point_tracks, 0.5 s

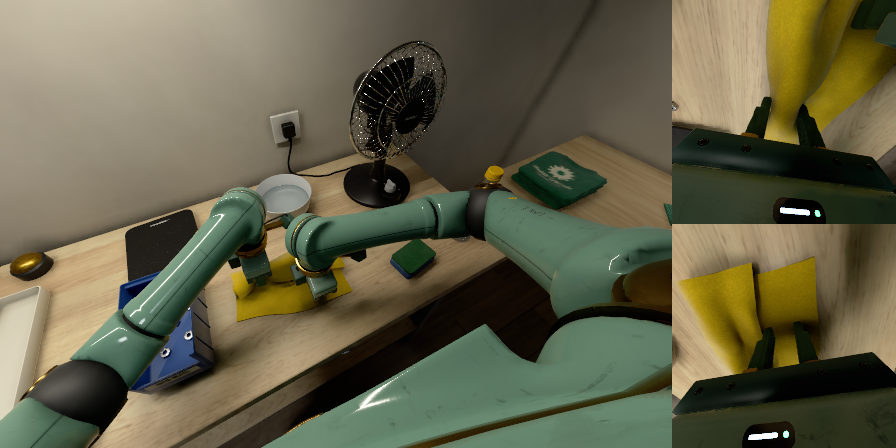R -47 136 587, -6 53 85, 42 78 -46, 28. L -174 110 581, -10 60 79, 41 75 -52, 35. Base. Head -25 50. Camera 555, 0 -64 -77
0: (314.0, 261.7, 0.486)
1: (310.3, 273.9, 0.598)
2: (318.3, 292.5, 0.576)
10: (248.5, 243.3, 0.485)
11: (260.8, 282.8, 0.566)
12: (254.4, 261.8, 0.595)
base: (0.000, 0.000, 0.000)
head: (-0.437, 0.871)

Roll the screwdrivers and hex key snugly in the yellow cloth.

0: (313.2, 260.2, 0.489)
1: (309.8, 272.9, 0.603)
2: (319.8, 296.0, 0.572)
10: (248.5, 243.2, 0.485)
11: (260.5, 281.6, 0.568)
12: (254.7, 262.7, 0.593)
